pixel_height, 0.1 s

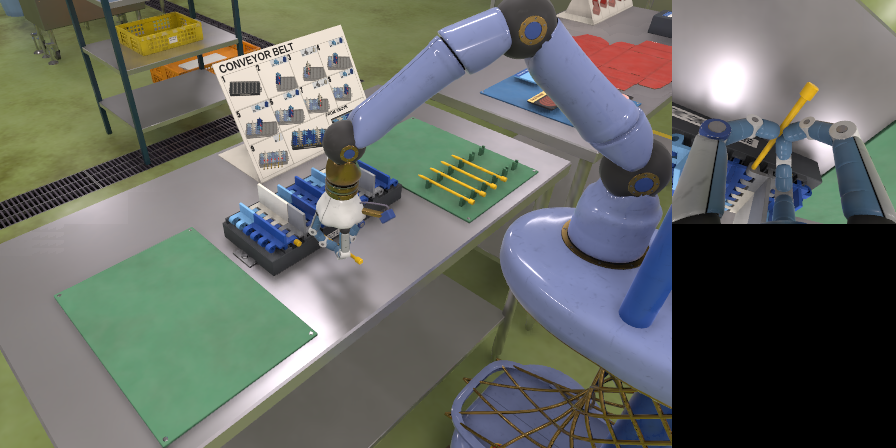R 2 687 778, -5 100 4, -73 0 -68, 4, tips 0 -14 132, 7 4 132, -7 4 132. Base. Camera 725, 0 62 78, 100 0 0

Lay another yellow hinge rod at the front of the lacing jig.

R334247039500500500496t500503498i497498497m504498497 B500500500
